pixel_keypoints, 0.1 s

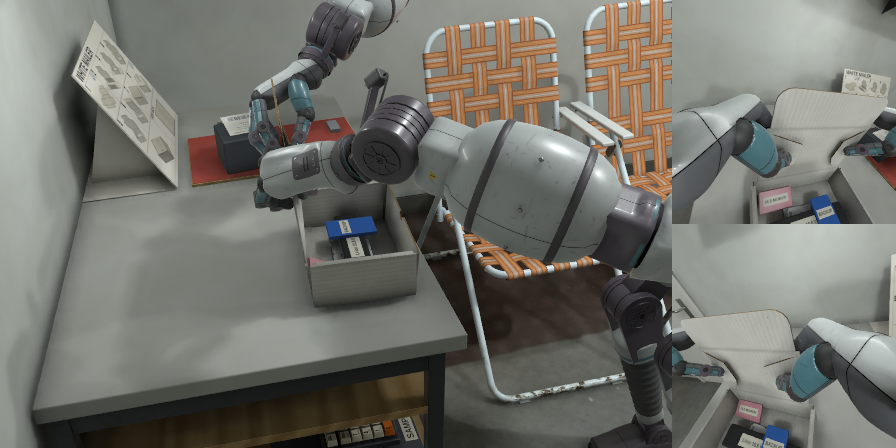R -83 -124 1197, 15 96 -25, -99 13 -10, 3, tips 22 46 151, 30 70 154, 6 69 152. L -62 -48 1059, -6 26 96, 99 -13 10, 2, tips 20 -46 151, 26 -69 153, 6 -69 152. Base. Camera 1470, -6 -86 -50

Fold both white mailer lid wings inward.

R442290500455386499445388500t500504499i499496499m500499500 L459409499465450499453451499t502494499i502505499m500502500 B500500500
